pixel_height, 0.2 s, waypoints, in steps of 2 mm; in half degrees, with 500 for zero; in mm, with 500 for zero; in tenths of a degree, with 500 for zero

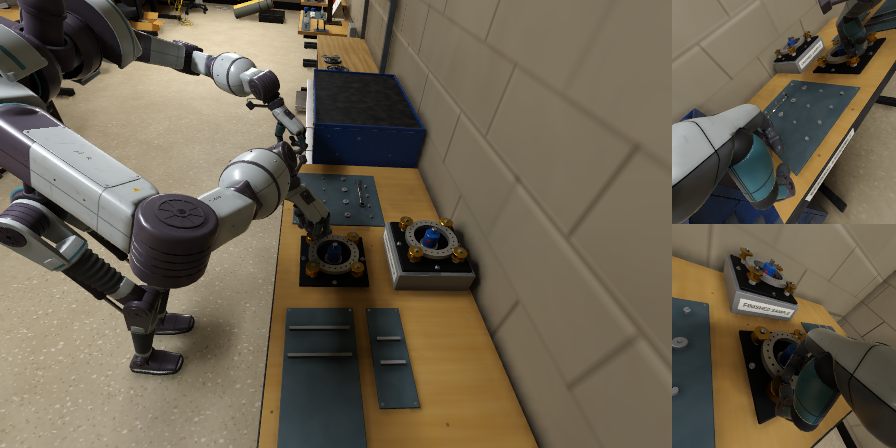R -13 702 730, 1 100 0, 77 -1 -63, 0, tips 23 43 133, 27 70 135, 9 56 79. L -116 650 1124, 0 100 0, -93 0 37, 9, tips 24 -37 133, 27 -79 135, 8 -54 93. Base. Camera 1554, 6 66 75, 100 -8 0

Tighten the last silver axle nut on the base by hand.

R312234426500475500502t500498500i500501500m500500501 L291151452500500500499t500501500i500500500m500500500
